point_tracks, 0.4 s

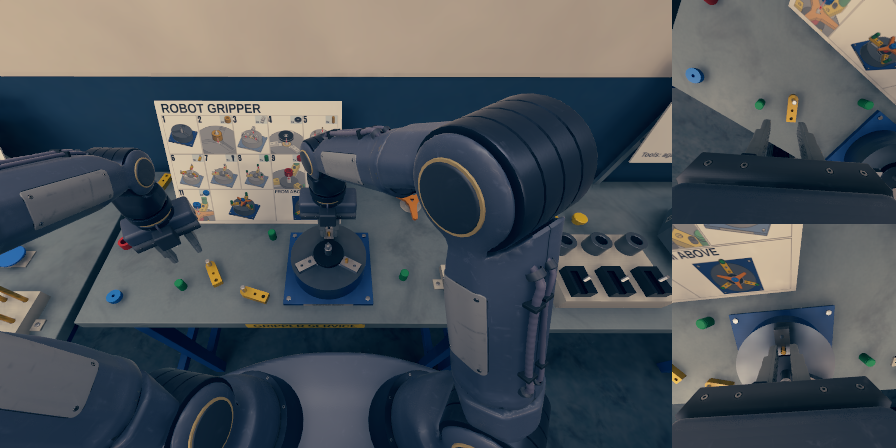R -16 15 672, 0 58 81, 100 0 0, 16. L -307 55 604, 0 58 82, 86 -42 29, 38. Base. Head 0 54. Camera 646, 0 -58 -81
0: (326.9, 194.7, 0.574)
1: (320.1, 229.6, 0.672)
2: (336.2, 229.7, 0.672)
10: (154.4, 214.9, 0.506)
11: (197.9, 244.1, 0.612)
12: (169.4, 256.6, 0.596)
base: (0.000, 0.000, 0.000)
head: (-0.002, 0.950)

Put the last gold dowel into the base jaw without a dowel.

0: (357.2, 194.6, 0.544)
1: (344.0, 231.3, 0.641)
2: (363.7, 231.3, 0.641)
10: (154.2, 214.9, 0.506)
11: (197.9, 244.1, 0.612)
12: (169.3, 256.6, 0.596)
